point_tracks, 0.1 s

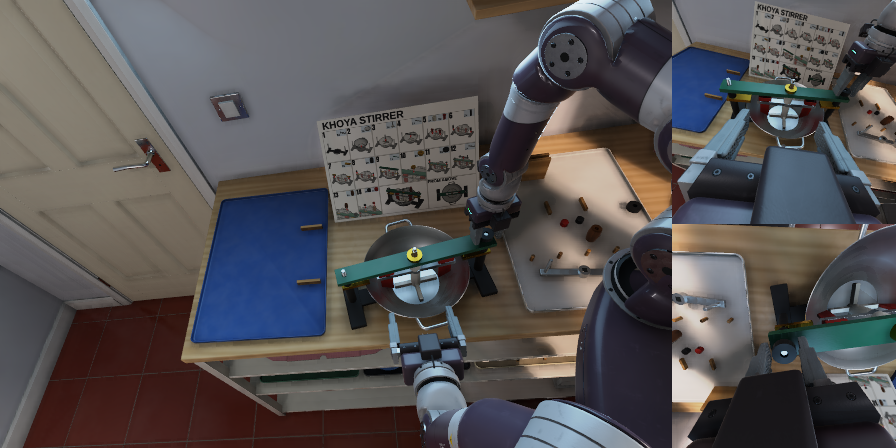R 335 23 873, 17 57 80, -96 28 1, 40. L 158 176 725, 2 -51 86, 98 -15 -11, 94. Base. Camera 937, -18 -57 -80
0: (493.1, 199.9, 0.777)
1: (497.9, 229.4, 0.873)
2: (472.0, 236.9, 0.873)
10: (432.6, 372.5, 0.622)
11: (451.2, 314.4, 0.719)
12: (389.3, 321.7, 0.731)
base: (0.000, 0.000, 0.000)

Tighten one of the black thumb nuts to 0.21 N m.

0: (493.1, 199.9, 0.776)
1: (497.9, 229.4, 0.872)
2: (472.0, 237.0, 0.873)
